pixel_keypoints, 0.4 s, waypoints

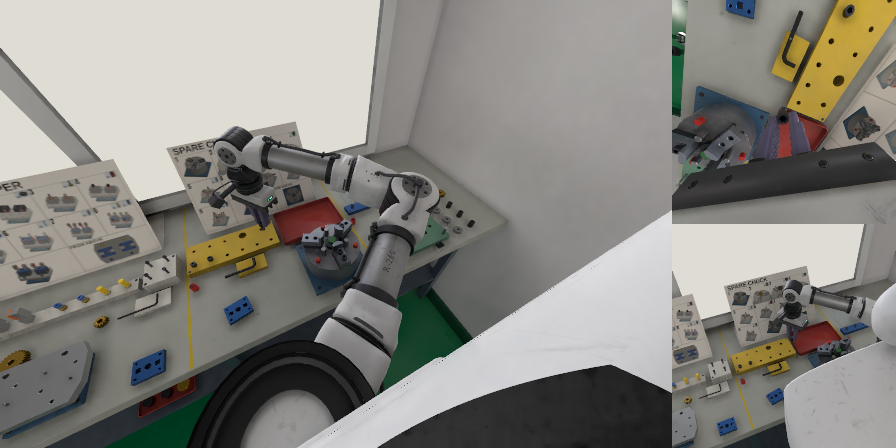R -207 -10 628, -1 66 75, -89 -35 30, 15. Base. Head -26 49. Camera 1479, 0 -66 -75

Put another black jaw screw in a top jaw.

R478425515485476521477477504 B500500500
